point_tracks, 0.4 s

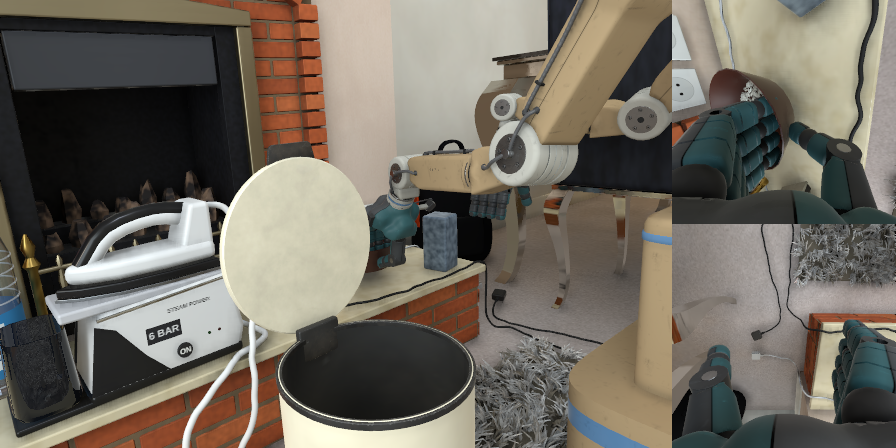R 483 -57 1351, 7 97 23, -80 19 -57, 156, tips 0 -96 181, 43 93 184, 14 93 184, -14 93 184, -43 93 184. L 111 78 1215, -19 72 66, 46 66 -59, 11, tips 0 19 178, 43 -18 183, 14 -18 183, -14 -18 183, -43 -18 183. Camera 443, -7 -97 -23
0: (506.6, 160.1, 1.324)
1: (524.2, 197.6, 1.401)
2: (487.0, 208.1, 1.301)
3: (0.000, -0.096, 0.181)
4: (0.043, 0.093, 0.184)
5: (0.014, 0.093, 0.184)
6: (-0.014, 0.093, 0.184)
7: (-0.043, 0.093, 0.184)
10: (391.2, 219.4, 1.135)
11: (381.9, 258.3, 1.205)
12: (375.6, 249.6, 1.224)
13: (0.000, 0.019, 0.178)
14: (0.043, -0.018, 0.183)
15: (0.014, -0.018, 0.183)
16: (-0.014, -0.018, 0.183)
17: (-0.043, -0.018, 0.183)

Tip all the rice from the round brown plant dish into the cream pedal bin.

0: (506.7, 159.9, 1.324)
1: (524.2, 197.4, 1.401)
2: (487.0, 208.0, 1.300)
10: (418.0, 226.7, 1.018)
11: (406.9, 263.8, 1.102)
12: (403.4, 257.0, 1.114)
13: (0.000, -0.003, 0.168)
14: (0.043, -0.006, 0.178)
15: (0.014, -0.008, 0.179)
16: (-0.014, -0.008, 0.179)
17: (-0.043, -0.007, 0.178)
